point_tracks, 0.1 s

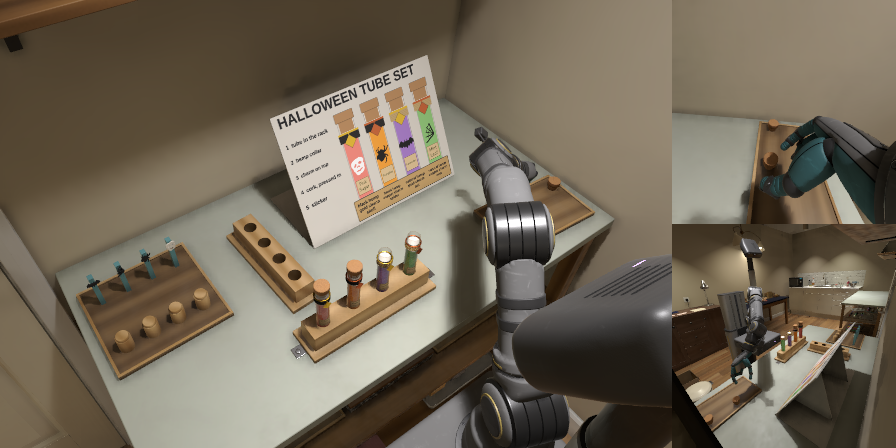R 389 -99 1249, -4 22 97, 100 -5 5, 28, tips 13 11 104, 13 67 105, 6 36 63. Base. Camera 960, 0 -67 -74
0: (530.1, 160.6, 1.132)
1: (499.1, 179.0, 1.247)
2: (520.3, 177.9, 1.250)
3: (0.013, 0.011, 0.104)
4: (0.013, 0.067, 0.105)
5: (0.006, 0.036, 0.063)
base: (0.000, 0.000, 0.000)

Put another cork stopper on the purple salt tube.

0: (537.8, 164.1, 1.169)
1: (508.6, 180.8, 1.286)
2: (529.5, 180.4, 1.286)
5: (0.006, 0.036, 0.062)
